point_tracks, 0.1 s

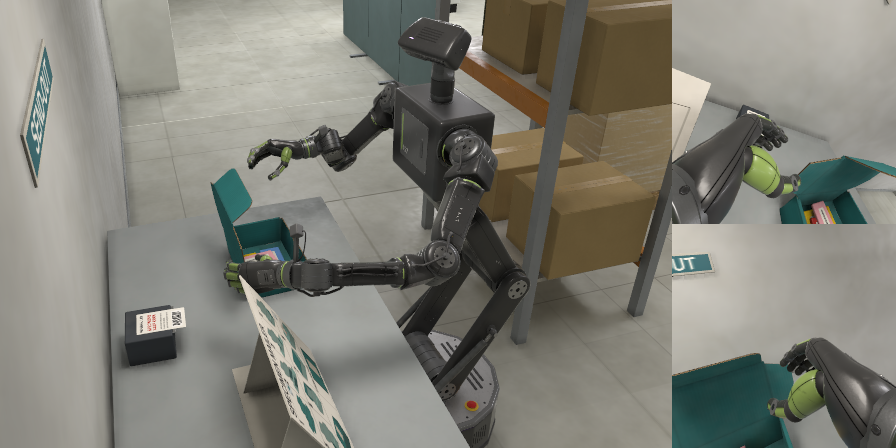R -210 -156 1902, -55 77 -34, -82 -56 6, 52, tips 15 13 124, 21 81 126, 4 80 126, -13 81 122, -27 83 109. L -215 89 1585, -39 -16 90, 91 -23 35, 52, tips 15 -13 124, 21 -80 126, 4 -80 125, -12 -82 121, -27 -83 109. Base. Camera 1119, -1 -85 -53
0: (285.2, 137.7, 1.943)
1: (271.3, 175.4, 1.900)
2: (250.5, 161.2, 1.905)
3: (0.015, 0.013, 0.124)
4: (0.021, 0.081, 0.126)
5: (0.004, 0.080, 0.126)
6: (-0.013, 0.081, 0.122)
7: (-0.027, 0.083, 0.109)
10: (258.7, 272.4, 1.477)
11: (258.4, 256.9, 1.598)
12: (229.4, 264.6, 1.573)
13: (0.015, -0.013, 0.124)
14: (0.021, -0.080, 0.126)
15: (0.004, -0.080, 0.125)
16: (-0.012, -0.082, 0.121)
17: (-0.027, -0.083, 0.109)
base: (0.000, 0.000, 0.000)

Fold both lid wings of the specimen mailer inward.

0: (282.0, 135.9, 1.967)
1: (269.9, 172.3, 1.916)
2: (248.9, 160.7, 1.930)
3: (0.015, 0.014, 0.124)
4: (0.021, 0.081, 0.125)
5: (0.004, 0.081, 0.126)
6: (-0.012, 0.081, 0.122)
7: (-0.028, 0.083, 0.109)
10: (258.7, 272.3, 1.477)
11: (258.4, 256.8, 1.598)
12: (229.3, 264.5, 1.573)
15: (0.004, -0.081, 0.125)
16: (-0.012, -0.081, 0.121)
